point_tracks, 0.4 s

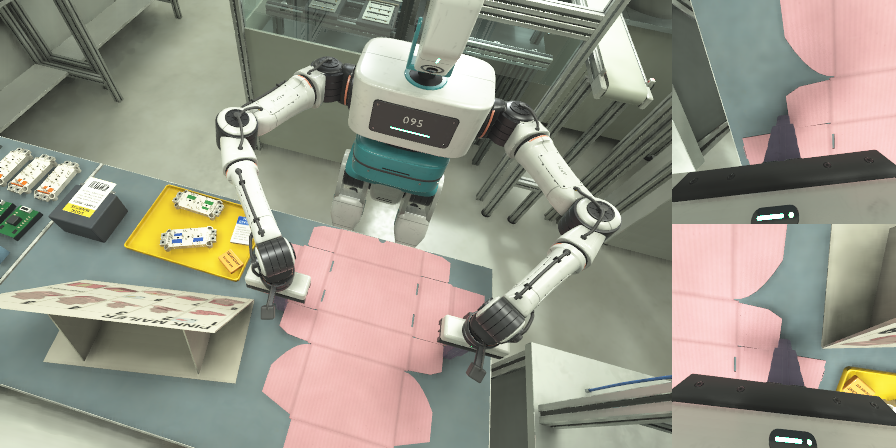R -132 197 852, -8 53 84, -96 -26 7, 0. L 267 304 822, -7 54 84, -97 -25 8, 0. Base. Camera 1701, 8 -53 -84
0: (278.2, 284.7, 0.751)
1: (284.8, 304.5, 0.852)
2: (277.0, 302.3, 0.853)
10: (467.7, 338.6, 0.721)
11: (443.7, 350.4, 0.823)
12: (452.1, 352.8, 0.822)
base: (0.000, 0.000, 0.000)

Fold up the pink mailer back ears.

0: (286.2, 279.1, 0.713)
1: (292.5, 300.7, 0.814)
2: (284.3, 298.3, 0.815)
10: (466.3, 330.2, 0.686)
11: (441.0, 343.5, 0.788)
12: (449.7, 346.0, 0.787)
